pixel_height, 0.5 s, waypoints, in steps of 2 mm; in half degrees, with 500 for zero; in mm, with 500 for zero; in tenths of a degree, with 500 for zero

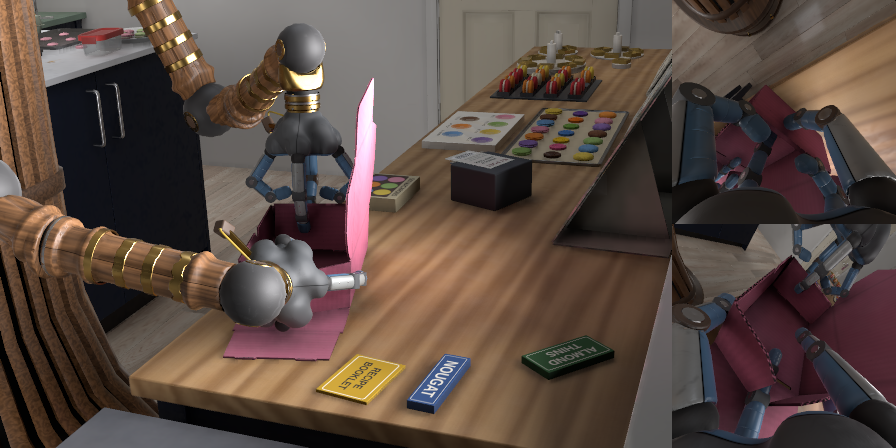R -85 571 1349, 14 33 93, 99 0 -15, 168, tips 0 -96 180, 32 6 190, 1 92 181, -20 1 187. L -77 544 1564, -2 100 -9, 14 9 99, 24, tips 0 13 172, 35 0 132, -1 -31 186, -34 0 132. Base. Camera 1411, -2 34 94, 100 5 0

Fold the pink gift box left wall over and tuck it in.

R297280417504500500485t500501500i500500500m499494501r485501504 L306214433500500500482t500487491i499500500m501506498r500500500 B500500500
